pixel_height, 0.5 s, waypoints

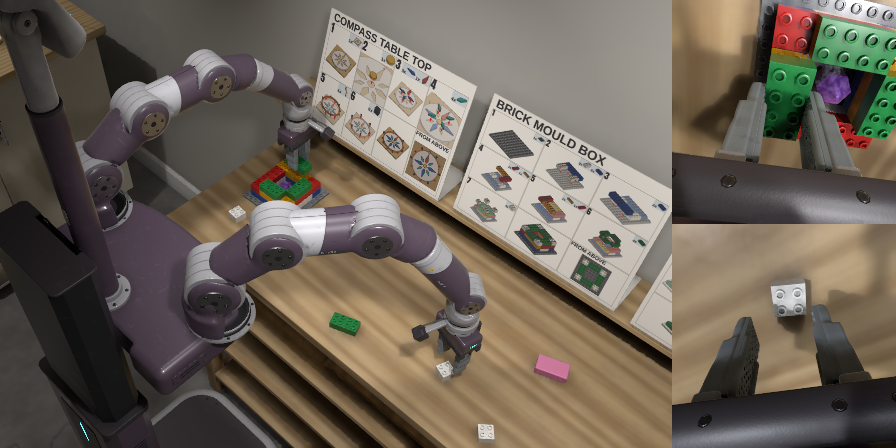R 272 1376 853, 1 100 0, -50 0 87, 44. L -67 1355 1419, 0 100 0, -66 0 -75, 30. Base. Camera 1448, 2 75 66, 100 -2 0

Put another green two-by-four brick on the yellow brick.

R451356072 L297161086500500500470 B500500500
